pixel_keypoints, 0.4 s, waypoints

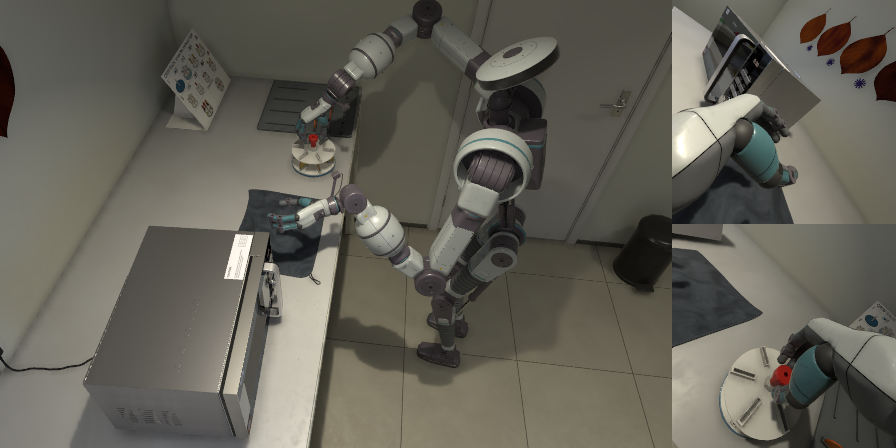R -92 -349 2093, -1 67 74, -98 13 -13, 42, tips 21 27 153, 34 89 155, 9 89 154. L -191 -43 1737, -90 -10 42, 37 -68 64, 56, tips 21 -20 153, 34 -96 154, 9 -96 154. Base. Camera 1439, 2 -68 -73

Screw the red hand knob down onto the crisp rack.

R476331500481365502471372496t500500500i500501500m500500500 L474484500448467502436493498t500499500i500500500m500500500 B500500500
